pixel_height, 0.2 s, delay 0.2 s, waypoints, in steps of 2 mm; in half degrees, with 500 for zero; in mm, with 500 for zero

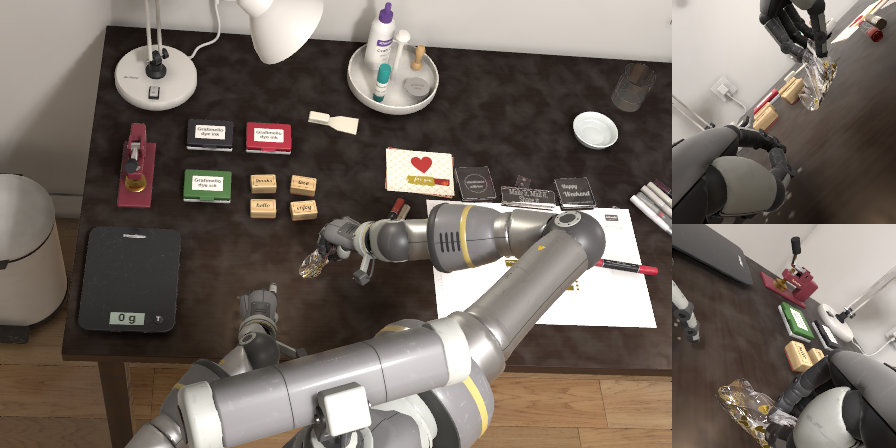R 180 1543 982, -9 99 8, -77 -12 62, 0, tips 13 35 103, 18 47 104, 3 47 104, -11 43 102, -23 45 92. L 66 1596 880, -1 94 34, -2 34 -94, 0, tips 27 -65 80, 24 -92 102, 5 -33 54, -8 -32 50, -18 -32 46. Camera 2360, 10 82 56, 99 -12 0

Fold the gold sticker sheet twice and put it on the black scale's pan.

R326253410489500486500t501505498i500497499m500499500r500500500 L264313381500499501500t500501501i500500500m499500500r500500500l500501501
